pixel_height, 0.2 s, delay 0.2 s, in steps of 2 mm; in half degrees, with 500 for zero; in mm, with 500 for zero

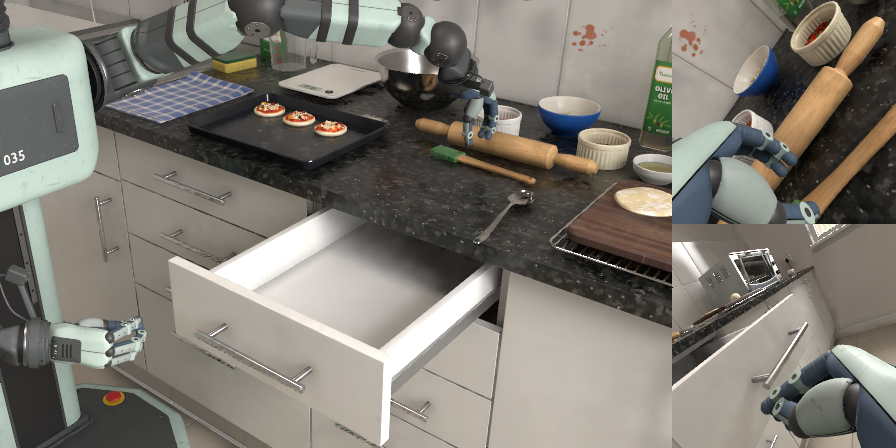R -274 611 877, 61 21 76, 78 0 -62, 0, tips 11 42 101, 17 37 103, 3 42 105, -10 42 102. L 248 475 1256, 0 100 0, -69 0 -72, 34, tips 13 -16 104, 20 -63 105, 5 -63 105, -9 -34 56. Camera 1391, 0 46 89, 100 0 0

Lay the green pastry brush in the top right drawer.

R136324390t507528480i498483489m501489493r500500500 L475148446500500500500t500501500i500500500m500500500r500500500
